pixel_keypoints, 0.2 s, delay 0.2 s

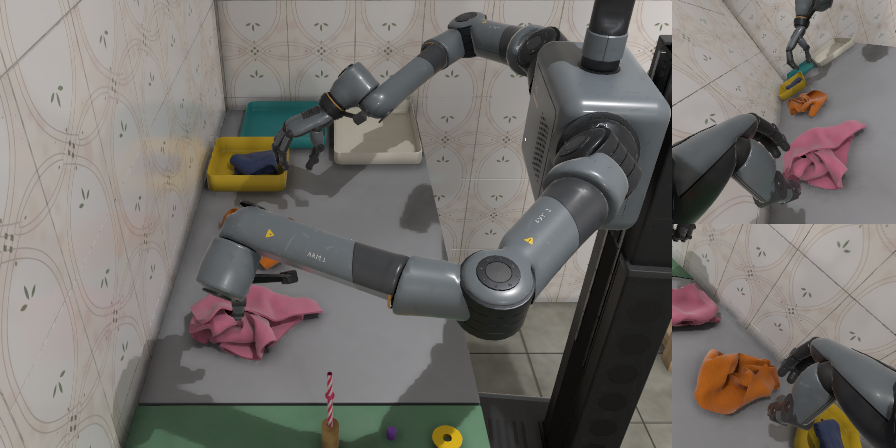R -86 -137 1483, -17 83 54, -97 -3 -26, 38, tips 17 19 123, 26 74 124, 6 74 124, -15 74 121. L -170 125 1110, -5 70 71, 27 69 -67, 44, tips 17 -17 123, 26 -77 125, 6 -77 125, -15 -77 121. Base. Camera 1734, 0 -82 -58

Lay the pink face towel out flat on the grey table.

R478366454483442457454439456t500500500i500500500m500500500r500500500 L387546506394635512387585510t500500500i500500500m500500500r500500500
